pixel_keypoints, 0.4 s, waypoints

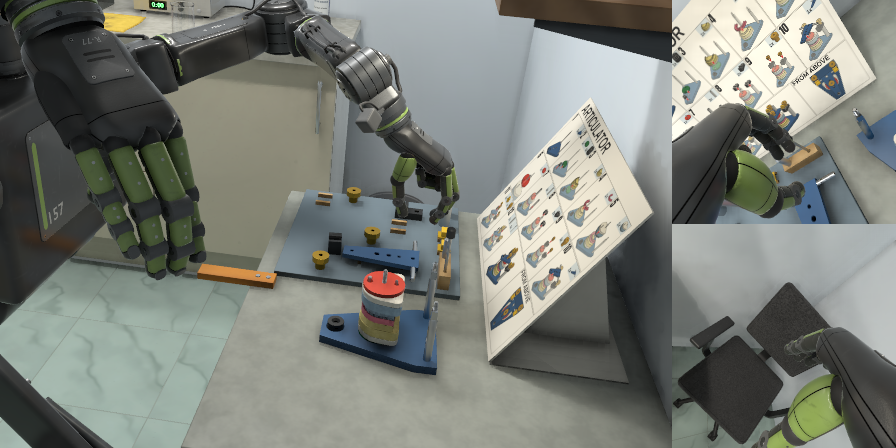R -145 -4 524, -7 87 49, 73 38 -57, 96, tips 15 -12 123, 21 106 124, 4 106 125, -13 107 122, -28 104 102. L 127 -20 1074, -7 87 50, -99 -13 9, 32, tips 15 -23 124, 24 -70 126, 6 -70 126, -10 -40 66, -22 -39 59. Base. Camera 645, 7 -87 -49

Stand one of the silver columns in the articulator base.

R292254501 L616347625591443618619447619t500498500i500501500m500501500r500500500l500500500 B500500500
